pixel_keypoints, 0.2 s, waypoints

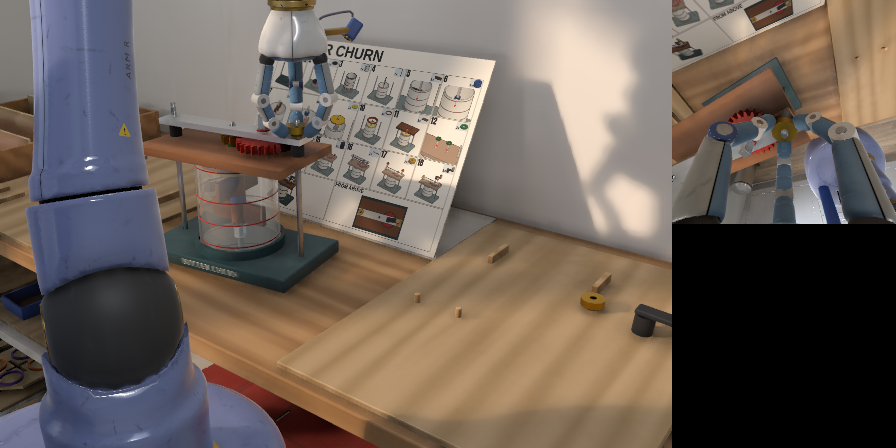R -52 -130 977, 1 92 39, 3 39 -92, 24, tips 0 -20 146, 17 10 146, -17 10 146. Base. Camera 475, -1 -92 -39

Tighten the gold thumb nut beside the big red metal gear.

R456212500460346493460356507t500504499i494496498m505497498 B500500500
